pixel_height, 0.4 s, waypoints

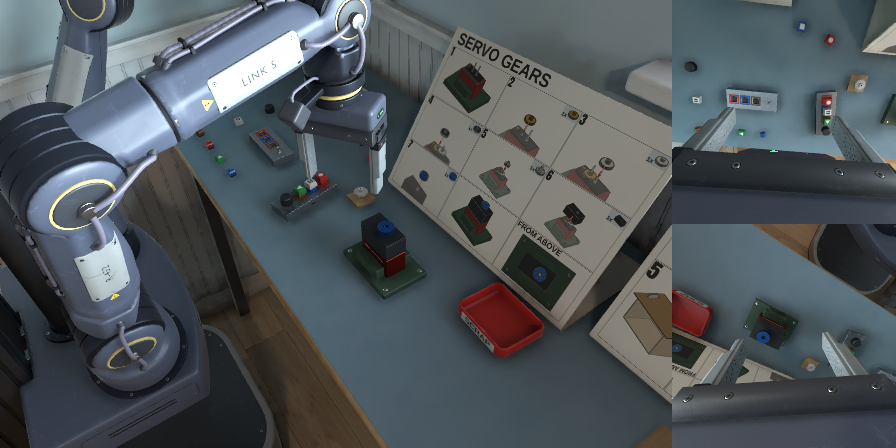R -27 448 566, -1 100 0, -90 -1 43, 87. L -108 454 901, 0 100 0, 53 0 -85, 110. Base. Camera 662, -6 69 72, 100 8 0

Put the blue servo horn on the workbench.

R360173209500465500490 L296064208
